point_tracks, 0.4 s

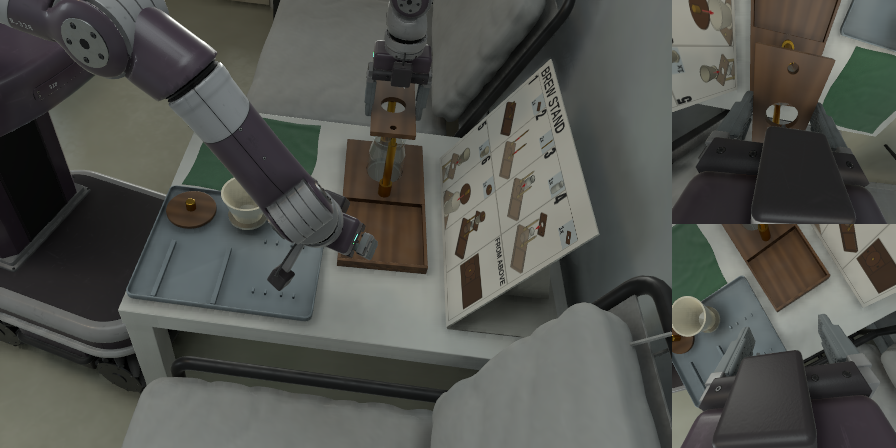R 5 19 907, 22 16 96, 89 38 -26, 92. L 105 -209 1093, -7 66 74, -100 -9 -1, 80. Base. Camera 844, 6 -67 -74
0: (319.4, 222.4, 0.791)
1: (306.1, 221.5, 0.922)
2: (372.0, 249.8, 0.892)
10: (402.5, 49.5, 1.004)
11: (365.3, 105.2, 1.093)
12: (419.9, 110.2, 1.093)
base: (0.000, 0.000, 0.000)

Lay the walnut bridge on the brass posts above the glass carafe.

0: (319.5, 222.5, 0.791)
1: (306.2, 221.6, 0.922)
2: (372.1, 249.9, 0.892)
10: (404.3, 52.5, 1.005)
11: (369.7, 108.1, 1.094)
12: (418.7, 112.5, 1.095)
